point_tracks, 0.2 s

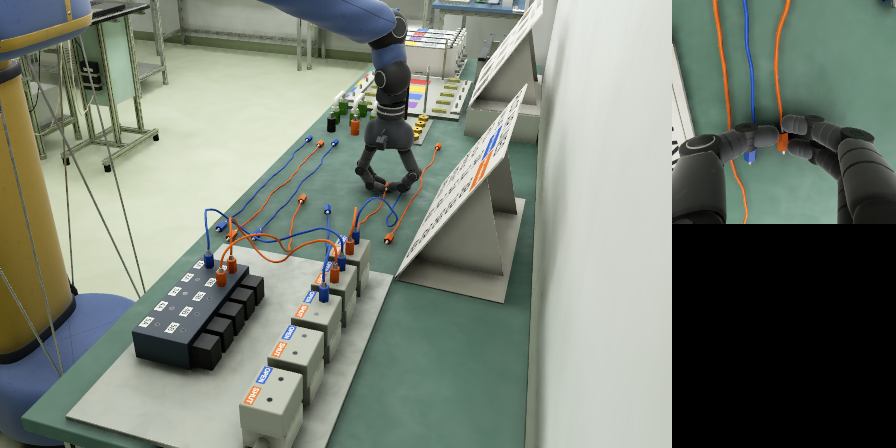R 115 -80 1399, -2 87 49, -93 -20 32, 6, tips 0 -18 158, 15 6 161, -15 15 160. Camera 622, 2 -87 -49
0: (387.7, 139.7, 1.340)
1: (390.0, 189.3, 1.395)
2: (379.4, 187.4, 1.403)
3: (0.000, -0.018, 0.158)
4: (0.015, 0.006, 0.161)
5: (-0.015, 0.015, 0.160)

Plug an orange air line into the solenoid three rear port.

0: (387.7, 139.5, 1.339)
1: (388.8, 188.9, 1.395)
2: (380.6, 187.4, 1.402)
3: (0.000, -0.011, 0.155)
4: (0.015, 0.001, 0.157)
5: (-0.015, 0.010, 0.157)
